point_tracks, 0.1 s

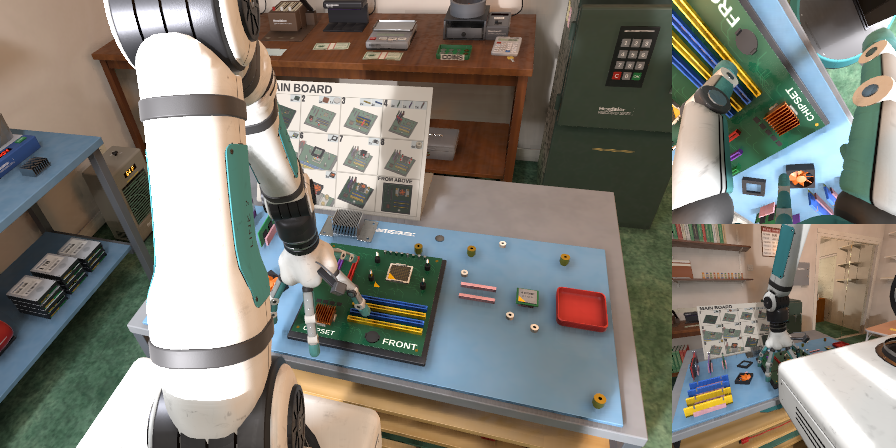R -33 145 943, 16 75 65, -94 -10 34, 158, tips 0 -90 147, 110 -36 132, 52 71 147, -52 72 147, -109 -36 132. Base. Camera 792, -10 -75 -65
0: (304.7, 255.3, 0.865)
1: (363.2, 308.4, 0.913)
2: (274.3, 294.2, 0.973)
3: (0.000, -0.090, 0.147)
4: (0.110, -0.036, 0.132)
5: (0.052, 0.071, 0.147)
6: (-0.052, 0.072, 0.147)
7: (-0.109, -0.036, 0.132)
base: (0.000, 0.000, 0.000)

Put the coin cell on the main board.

0: (304.7, 255.3, 0.866)
1: (363.2, 308.3, 0.913)
2: (274.3, 294.2, 0.973)
3: (0.000, -0.091, 0.147)
4: (0.112, -0.037, 0.129)
5: (0.052, 0.072, 0.147)
6: (-0.053, 0.073, 0.146)
7: (-0.112, -0.037, 0.129)
